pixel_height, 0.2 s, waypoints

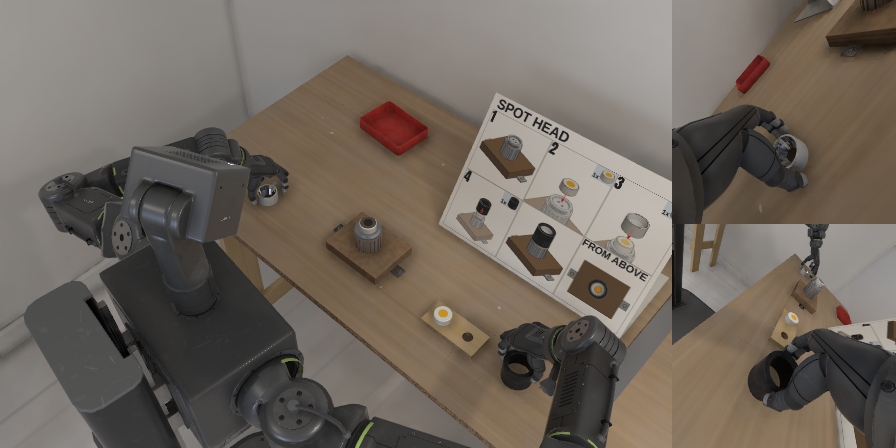R 268 1103 611, 0 100 0, -62 0 78, 49, tips 12 8 105, 19 70 106, 5 69 105, -8 36 47, -18 35 43. L -201 1138 1067, 0 100 0, -84 0 -54, 60, tips 13 -3 105, 20 -75 106, 5 -75 105, -8 -34 53, -18 -33 49. Base. Camera 1156, -3 76 65, 100 5 0

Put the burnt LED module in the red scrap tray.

R519364053500500500485t501522497i499489499m501489498r500499500l500500500 L267185044500500500501t500500500i500500500m500500500r500500501l500500501 B500500500
